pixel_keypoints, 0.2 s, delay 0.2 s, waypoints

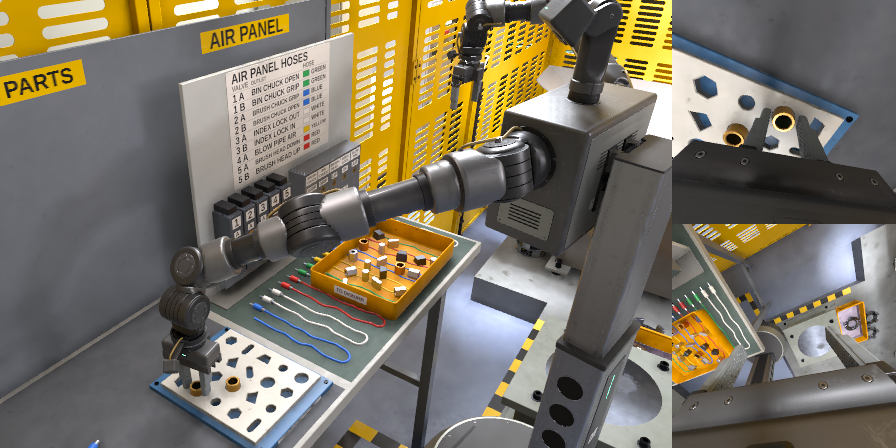R 415 -395 1840, -2 87 50, 70 -34 62, 110. L -292 338 1194, -2 86 50, -91 -22 35, 37. Base. Camera 936, 2 -87 -50

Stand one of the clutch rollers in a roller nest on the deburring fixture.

R632261500 L370633510365693509387705509 B500500500
